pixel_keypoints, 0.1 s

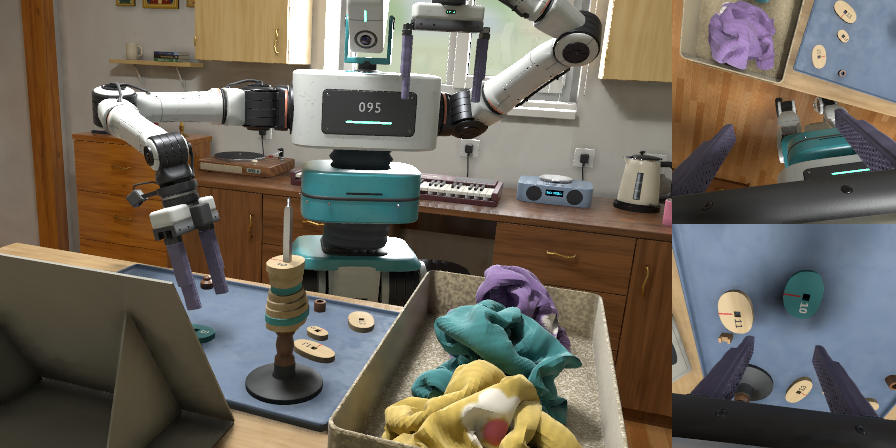R -227 125 1116, 24 96 13, 38 -21 90, 76. L 204 -251 1229, -4 97 25, -100 -2 -8, 128. Base. Camera 514, 4 -97 -25

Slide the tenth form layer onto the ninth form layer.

R347525523350633524379607522 L608210500 B500500500
